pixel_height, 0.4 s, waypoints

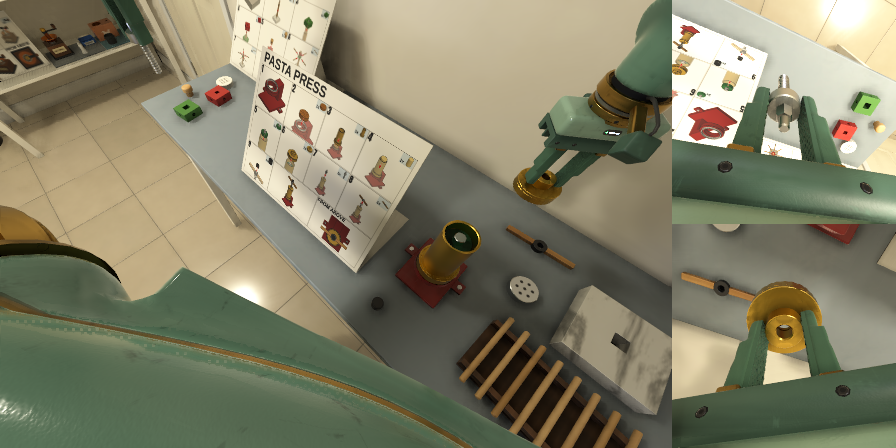R 338 324 279, 1 100 0, -98 0 18, 31. L -312 200 466, 0 100 0, -82 0 57, 27. Base. Camera 549, 0 86 51, 100 0 0

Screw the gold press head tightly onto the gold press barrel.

R498195258500458500490 L134030349500500500473 B500500500
